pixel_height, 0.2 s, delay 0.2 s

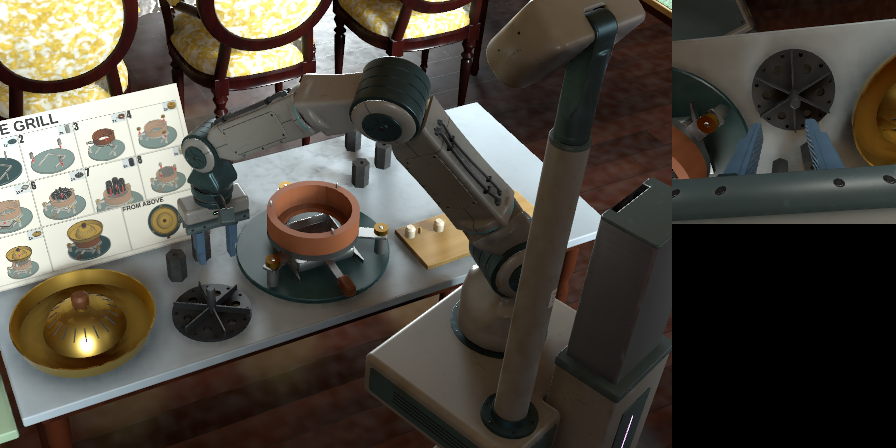R -173 1120 1284, 0 100 0, -90 0 -44, 44. Base. Camera 1259, 2 63 77, 100 -3 0

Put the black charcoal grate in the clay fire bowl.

R209276090500500500500
